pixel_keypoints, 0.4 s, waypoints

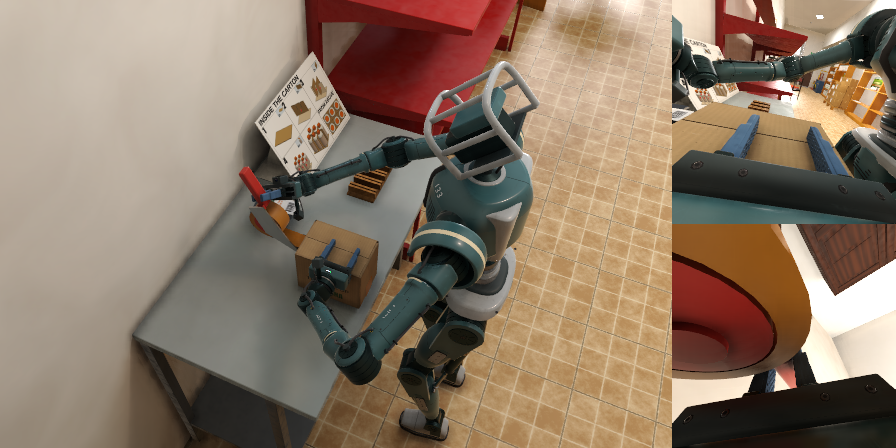R -215 -75 1711, -58 23 -78, 80 0 -60, 22. L 25 70 1734, 43 -70 58, 90 33 -27, 66. Base. Camera 2432, -1 -63 -78

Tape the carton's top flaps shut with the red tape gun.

R451441490421453486426453494 L489584502519544503495530501 B500500500
